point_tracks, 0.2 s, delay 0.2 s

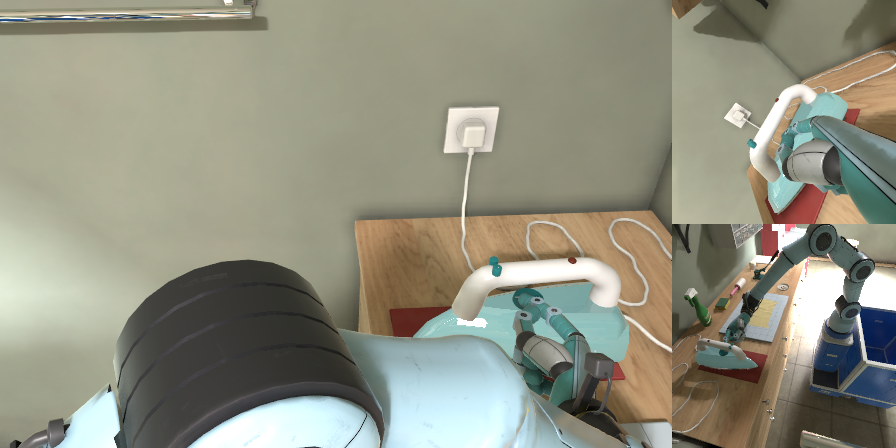R 199 132 804, -67 -29 68, 74 -21 64, 0, tips 39 93 112, 34 127 146, 6 48 76, -12 45 70, -26 44 65. Camera 680, 0 -80 -60
0: (582.7, 370.0, 0.722)
1: (488.6, 330.3, 0.798)
2: (497.9, 325.2, 0.811)
3: (0.039, 0.093, 0.112)
4: (0.034, 0.127, 0.146)
5: (0.006, 0.048, 0.076)
6: (-0.012, 0.045, 0.070)
7: (-0.026, 0.044, 0.065)

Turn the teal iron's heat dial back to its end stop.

0: (588.4, 373.1, 0.722)
1: (494.1, 332.9, 0.798)
2: (503.3, 328.1, 0.811)
3: (0.040, 0.093, 0.113)
4: (0.029, 0.133, 0.144)
7: (-0.026, 0.045, 0.066)
